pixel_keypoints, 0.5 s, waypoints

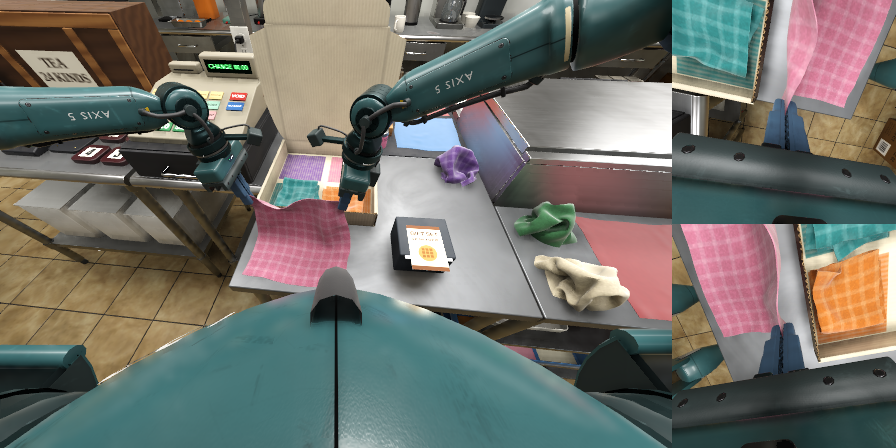R 17 -46 499, -20 58 79, 10 -79 61, 2. L -204 -60 516, 20 62 76, -10 78 -61, 2. Base. Head 0 52. Camera 496, 0 -61 -79

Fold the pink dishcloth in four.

R522456489508502524509493510 L378438484413489519415480505 B499500500 E499500
